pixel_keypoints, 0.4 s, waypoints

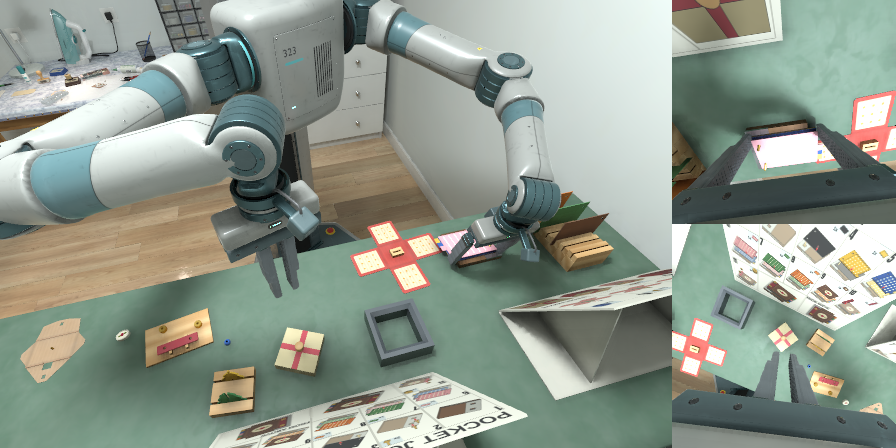R -82 94 538, 3 71 70, -85 39 -36, 18. L 350 73 846, -3 46 89, -97 20 -13, 119. Base. Camera 707, -4 -69 -72

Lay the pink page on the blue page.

R435509500 L660511501611551500665533501 B500500500
